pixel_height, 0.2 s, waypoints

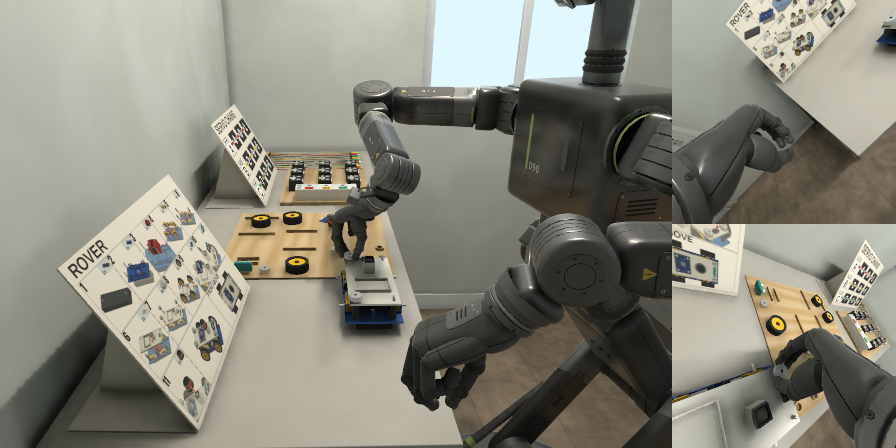R 28 466 984, -1 100 -1, -72 0 69, 16, tips 14 30 124, 23 60 125, 6 62 125, -10 43 56, -22 41 51. L 123 400 460, 0 100 0, 97 0 -23, 5, tips 15 -37 124, 24 -56 125, 6 -57 125, -10 -40 66, -22 -39 60. Base. Camera 551, 0 38 93, 100 0 0

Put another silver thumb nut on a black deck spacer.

R349251087501520499485t503513497i498489496m500494498r500499500l501499501 L442394151500500500501t500501500i500500500m499501500r500500500l500500500 B500500500
